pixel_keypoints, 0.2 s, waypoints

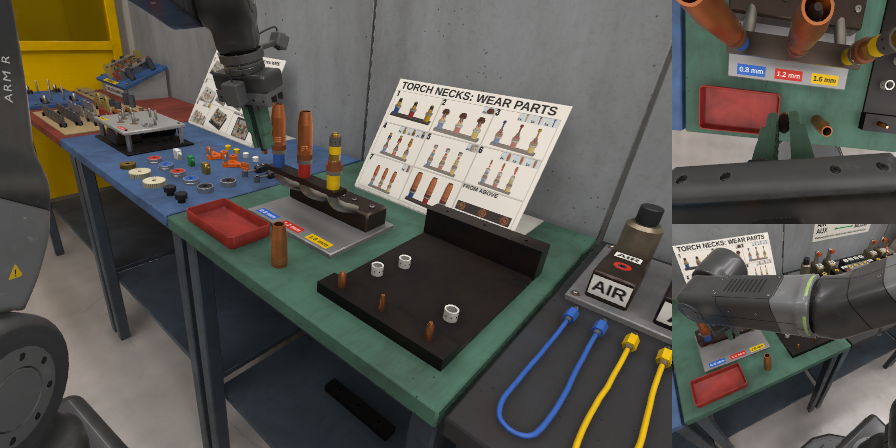R -129 -147 724, 12 80 59, 84 23 -49, 11. Base. Camera 390, 5 -89 -45

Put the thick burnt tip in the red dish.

R379305511400398515407403520 B500500500
